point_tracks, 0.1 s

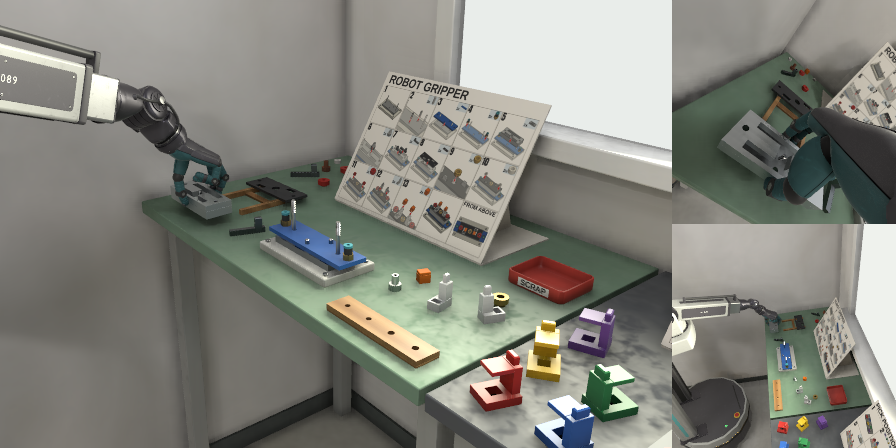R -278 -59 1432, 0 93 38, 79 -23 57, 52, tips 15 13 123, 23 80 123, 6 80 123, -8 29 69, -16 30 60. Base. Camera 529, 0 -93 -38
0: (195.7, 137.7, 1.387)
1: (184.0, 198.1, 1.412)
2: (215.4, 190.9, 1.453)
3: (0.015, 0.013, 0.123)
4: (0.023, 0.080, 0.123)
5: (0.006, 0.080, 0.123)
6: (-0.008, 0.029, 0.069)
7: (-0.016, 0.030, 0.060)
base: (0.000, 0.000, 0.000)

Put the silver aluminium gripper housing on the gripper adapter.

0: (195.5, 134.6, 1.384)
1: (187.1, 194.5, 1.413)
2: (212.2, 188.7, 1.446)
3: (0.018, 0.048, 0.112)
4: (0.022, 0.060, 0.120)
5: (0.005, 0.062, 0.118)
6: (-0.008, 0.029, 0.065)
7: (-0.016, 0.030, 0.057)
